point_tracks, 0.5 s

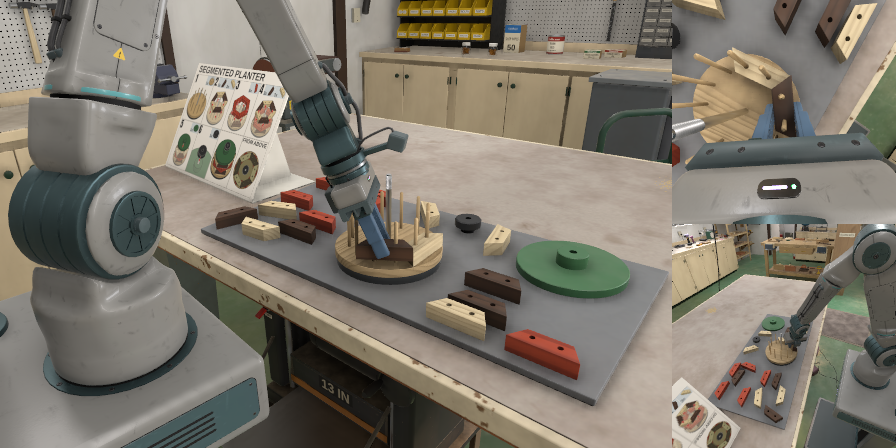R 71 32 793, 42 86 30, -18 40 -90, 27. Base. Camera 426, -4 -91 -41
0: (349.4, 174.9, 0.757)
1: (382.4, 236.9, 0.814)
2: (379.3, 250.2, 0.772)
base: (0.000, 0.000, 0.000)

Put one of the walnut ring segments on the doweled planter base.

0: (349.4, 180.6, 0.760)
1: (382.0, 243.2, 0.814)
2: (379.5, 254.1, 0.780)
